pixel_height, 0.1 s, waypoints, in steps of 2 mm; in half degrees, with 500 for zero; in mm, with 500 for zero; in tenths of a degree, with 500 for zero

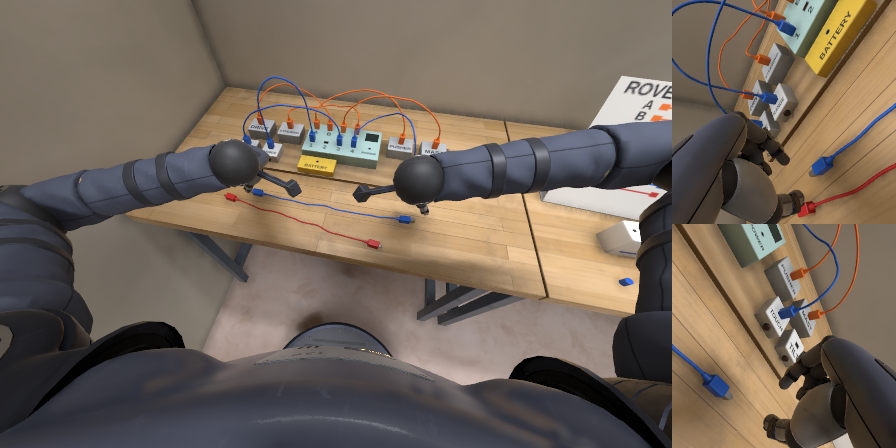R 208 447 325, 44 90 -6, 13 0 99, 17, tips 15 24 125, 15 70 125, 6 43 74, -10 41 65, -21 39 59. L -211 452 393, -43 90 10, -19 2 -98, 17, tips 15 -25 125, 15 -69 126, 7 -44 74, -10 -40 66, -21 -39 59. Base. Camera 1299, 0 86 51, 100 0 0

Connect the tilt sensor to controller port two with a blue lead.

R411204417497502477501t500499500i501499500m500501500r500500498l501500499 L254180416504505524499t500500500i500500500m500500500r500500500l500499499 B500500500
